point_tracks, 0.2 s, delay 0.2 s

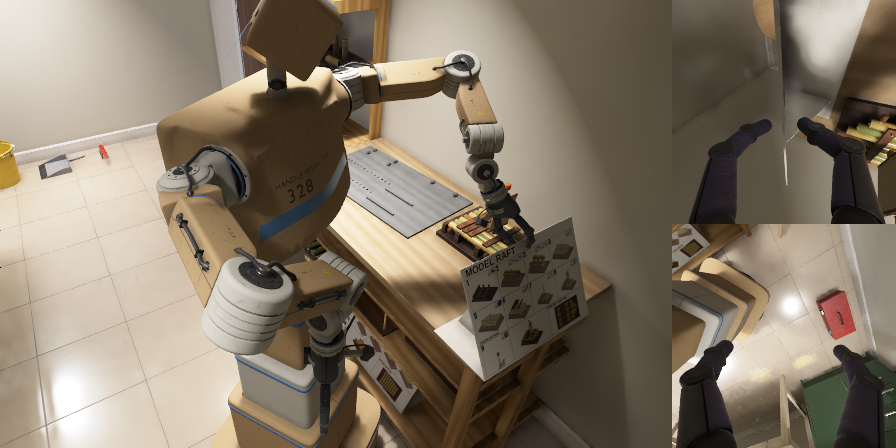R -23 336 894, -5 83 56, 2 56 -83, 119, tips 0 -68 146, 0 67 147. L 476 48 1186, 53 78 33, -47 -6 88, 30, tips 0 24 147, 0 -22 147. Base. Camera 1010, 1 -80 -60
0: (325.2, 354.1, 0.827)
1: (323.1, 366.0, 0.952)
2: (323.0, 428.2, 0.837)
3: (0.000, -0.068, 0.146)
4: (0.000, 0.067, 0.147)
10: (500.0, 204.8, 1.146)
11: (511.2, 240.6, 1.207)
12: (526.9, 242.5, 1.164)
13: (0.000, 0.024, 0.147)
14: (0.000, -0.022, 0.147)
base: (0.000, 0.000, 0.000)

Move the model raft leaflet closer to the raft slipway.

0: (325.2, 354.1, 0.827)
1: (323.2, 365.9, 0.952)
2: (323.0, 428.3, 0.837)
10: (500.2, 206.7, 1.146)
11: (511.6, 242.6, 1.207)
12: (527.0, 244.4, 1.165)
13: (0.000, 0.021, 0.147)
14: (0.000, -0.020, 0.147)
